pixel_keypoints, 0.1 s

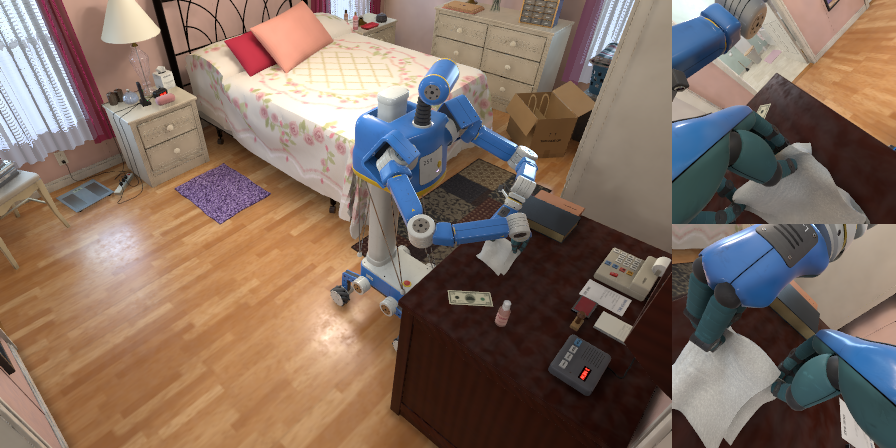R 689 101 1700, 1 76 65, 75 -44 49, 0, tips 16 42 122, 21 56 124, 5 57 124. L 623 47 1763, 2 76 65, 75 -45 49, 0, tips 15 -41 122, 21 -56 125, 4 -56 124. Base. Camera 2121, -2 -75 -66

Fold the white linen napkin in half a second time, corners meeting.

R688490483677529481680527482t501508497i499494498m499497499 L663469484656505482654508482t501490497i500507497m500503499 B500500500
